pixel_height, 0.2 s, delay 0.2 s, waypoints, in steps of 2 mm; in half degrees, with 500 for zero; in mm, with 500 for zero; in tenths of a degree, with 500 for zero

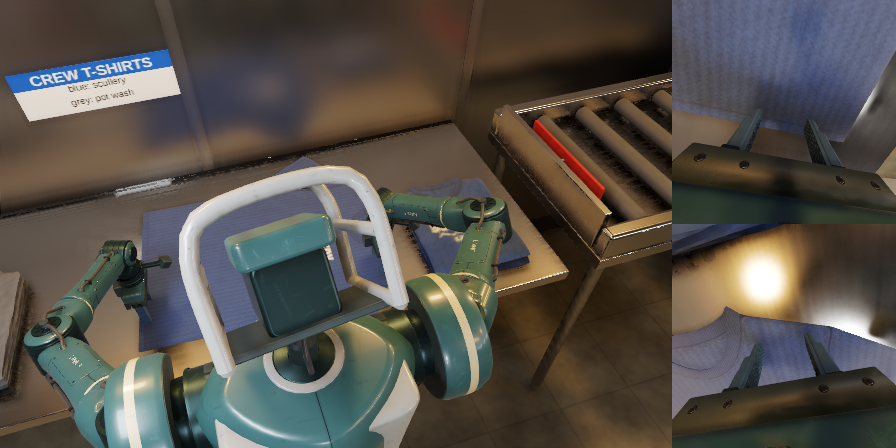R 79 1074 890, 0 100 0, 24 0 -97, 56. L -519 1075 750, 0 100 -1, 23 -1 -97, 60. Base. Camera 1925, -3 72 69, 100 4 0

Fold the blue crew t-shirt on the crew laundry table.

R379261420500500500500 L147308421500500500497 B499500500
